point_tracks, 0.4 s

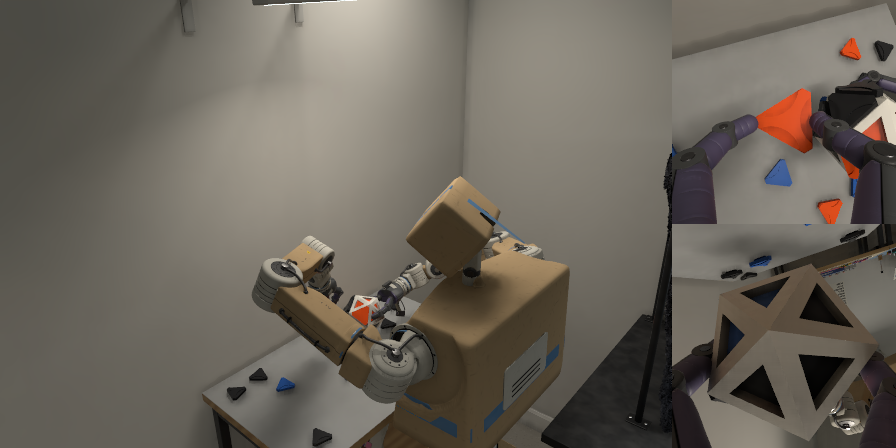R 86 272 1656, -75 44 -49, 54 -3 -84, 87, tips 0 -50 145, 0 53 146. L -34 242 1592, 7 55 83, 86 -45 23, 43, tips 0 30 146, 0 -30 147. Base. Camera 1020, -5 -92 -38
0: (390.9, 292.8, 1.715)
1: (353.3, 310.8, 1.701)
2: (373.7, 314.7, 1.611)
3: (0.000, -0.050, 0.145)
4: (0.000, 0.053, 0.146)
10: (319.8, 287.3, 1.493)
11: (332.8, 300.8, 1.600)
12: (314.1, 311.2, 1.585)
13: (0.000, 0.030, 0.146)
14: (0.000, -0.030, 0.147)
base: (0.000, 0.000, 0.000)

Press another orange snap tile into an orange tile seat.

0: (390.9, 292.7, 1.715)
1: (354.6, 311.0, 1.695)
2: (372.3, 314.4, 1.617)
3: (0.000, -0.025, 0.144)
4: (0.000, 0.001, 0.135)
10: (344.9, 277.8, 1.488)
11: (352.8, 290.4, 1.598)
12: (341.1, 301.3, 1.582)
13: (0.000, 0.021, 0.144)
14: (0.000, -0.017, 0.144)
